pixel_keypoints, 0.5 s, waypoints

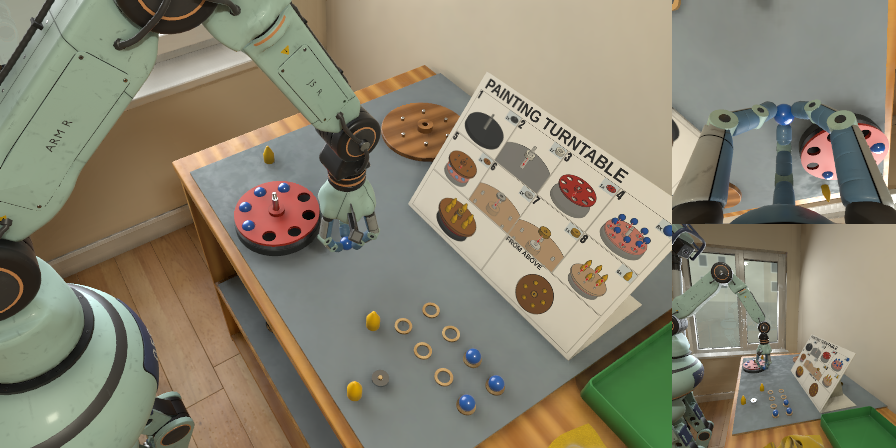R 19 27 965, 1 65 76, -93 -28 25, 19, tips 0 -18 147, 15 9 147, -15 8 146. Base. Camera 844, -1 -65 -76

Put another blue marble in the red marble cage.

R472399572480472568468467563t500509496i489492494m509495495 B500500500
